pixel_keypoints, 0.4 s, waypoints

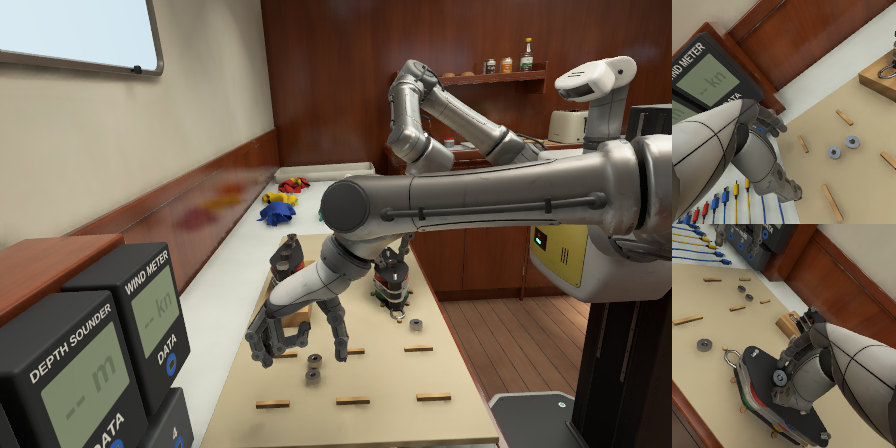R 120 78 844, 6 95 32, -95 15 -28, 31, tips 15 27 134, 25 74 136, 7 74 135, -11 43 71. L -44 177 532, 6 94 32, 100 -6 -2, 84, tips 10 -1 134, 25 -101 136, 7 -102 135, -11 -44 71. Base. Camera 1269, -6 -95 -32

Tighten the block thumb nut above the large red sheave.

R552474500558550495549553504t501504500i500491500m500491500r500500500 L460572500503685500433691500t500500500i500500500m500500500r500500500 B500500500
